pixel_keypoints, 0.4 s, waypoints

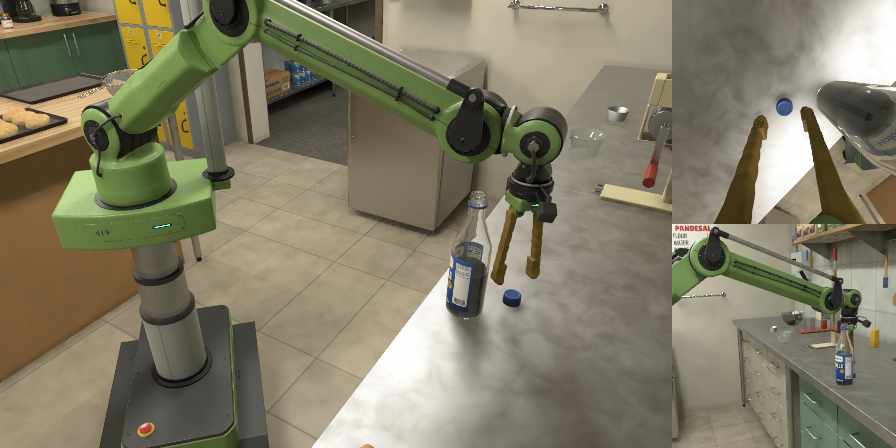R 322 86 907, 3 87 49, -97 14 -19, 52. Camera 601, -2 -86 -50

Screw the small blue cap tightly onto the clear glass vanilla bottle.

R682514523691594520655604521
